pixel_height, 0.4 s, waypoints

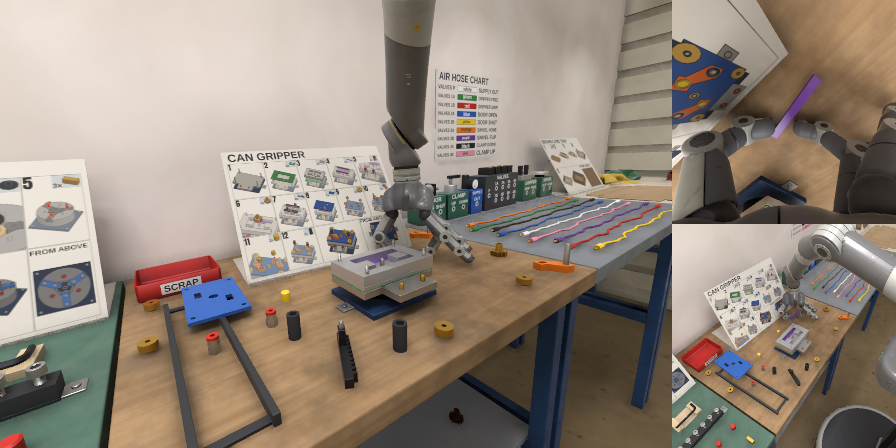R 160 238 674, 4 100 -1, 95 -4 -30, 21, tips 0 -23 157, 30 125 157, 0 21 160, -30 122 159. Base. Camera 241, -1 22 98, 100 6 0

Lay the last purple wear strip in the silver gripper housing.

R410256003500500500487t500506500i500500501m500492500r500503497 B500500500
